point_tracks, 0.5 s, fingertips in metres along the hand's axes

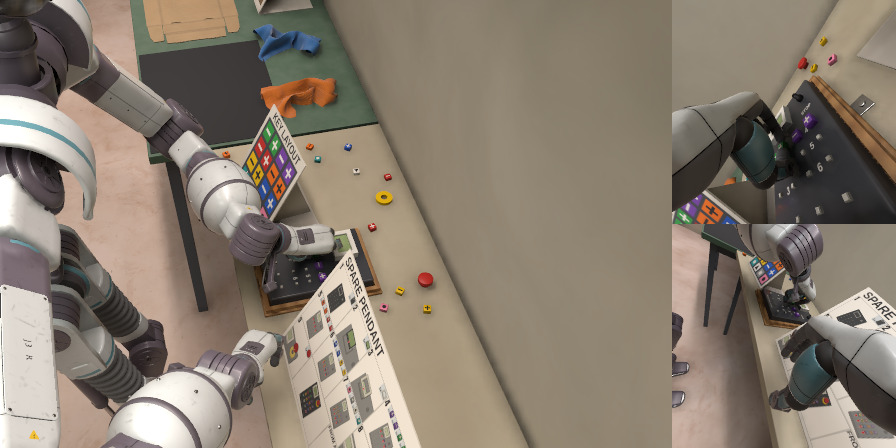R -153 298 1370, 1 63 78, 37 -73 58, 70, tips 21 13 153, 30 103 155, 6 104 155. L -47 65 1647, 1 22 98, -96 29 -5, 4, tips 24 -40 133, 27 -72 136, 9 -56 79. Base. Camera 2094, 1 -67 -74
0: (249.9, 345.5, 1.276)
1: (246.1, 395.9, 1.344)
2: (266.1, 356.5, 1.396)
3 thumb: (0.021, 0.013, 0.153)
4 index: (0.030, 0.103, 0.155)
5 middle: (0.006, 0.104, 0.155)
10: (312.5, 241.0, 1.530)
11: (310.0, 252.2, 1.647)
12: (319.6, 249.3, 1.648)
13 thumb: (0.024, -0.040, 0.133)
14 index: (0.027, -0.072, 0.136)
15 middle: (0.009, -0.056, 0.079)
base: (0.000, 0.000, 0.000)

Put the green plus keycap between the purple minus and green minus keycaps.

0: (249.9, 345.7, 1.276)
1: (246.1, 396.0, 1.344)
2: (266.1, 356.7, 1.396)
10: (312.9, 241.8, 1.532)
11: (311.1, 252.8, 1.649)
12: (319.3, 250.3, 1.650)
13 thumb: (0.024, -0.044, 0.131)
14 index: (0.028, -0.067, 0.133)
15 middle: (0.009, -0.055, 0.079)
